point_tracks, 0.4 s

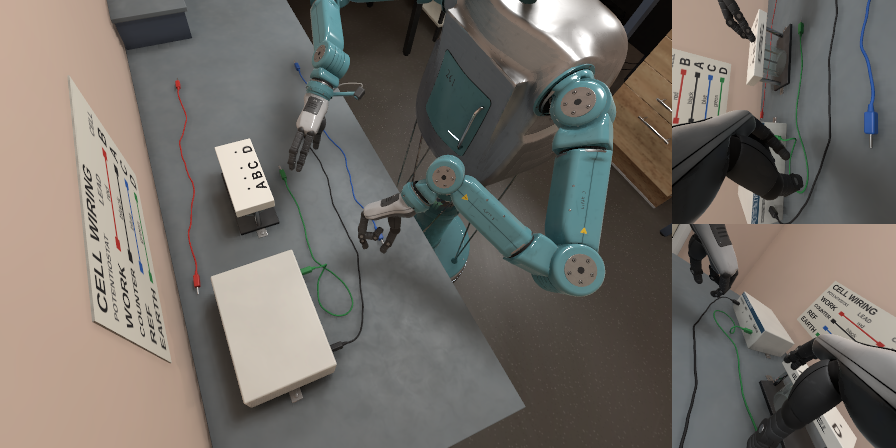R -71 -167 909, -19 74 65, -34 57 -75, 96, tips 15 -12 123, 21 106 124, 4 106 125. L 85 47 825, -11 86 50, 98 19 -10, 13, tips 15 -27 125, 15 -67 125, 7 -43 74. Base. Camera 1711, 6 -50 -87
0: (313.3, 107.9, 0.831)
1: (315.0, 144.3, 0.952)
2: (295.8, 165.0, 0.865)
3: (0.015, -0.012, 0.123)
4: (0.021, 0.106, 0.124)
5: (0.004, 0.106, 0.125)
10: (383.3, 195.6, 0.765)
11: (381.1, 245.8, 0.823)
12: (366.3, 242.9, 0.826)
13: (0.015, -0.027, 0.125)
14: (0.015, -0.067, 0.125)
15: (0.007, -0.043, 0.074)
base: (0.000, 0.000, 0.000)

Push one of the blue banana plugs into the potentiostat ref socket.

10: (381.6, 182.5, 0.794)
11: (384.1, 230.9, 0.854)
12: (369.7, 230.8, 0.853)
14: (0.015, -0.066, 0.125)
